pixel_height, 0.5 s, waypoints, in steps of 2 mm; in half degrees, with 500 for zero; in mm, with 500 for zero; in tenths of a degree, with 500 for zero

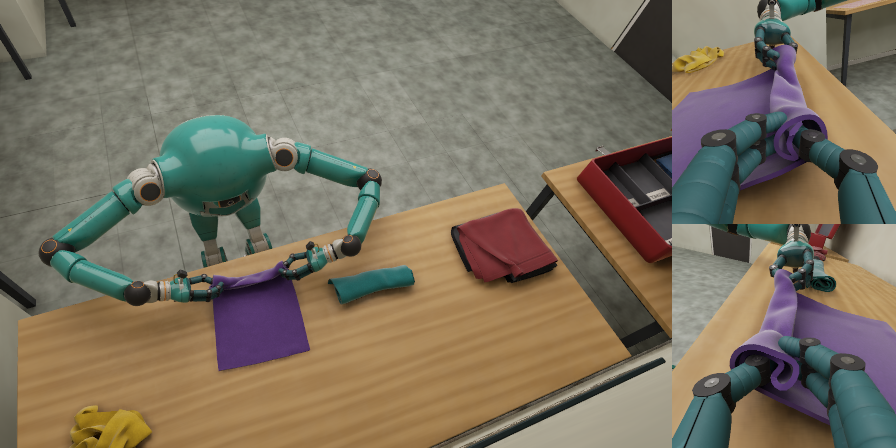R -271 1276 586, 91 31 28, 36 -25 -90, 0, tips 0 -9 145, 12 3 145, -12 5 147. L -67 1275 649, -91 30 -28, -20 25 95, 0, tips 0 11 146, 12 -5 146, -12 -6 147. Base. Camera 2130, 7 83 55, 100 -8 0

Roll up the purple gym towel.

R218286427539513512500t500529482i500479488m500476486 L283271427538486511500t500470481i500523487m500523487
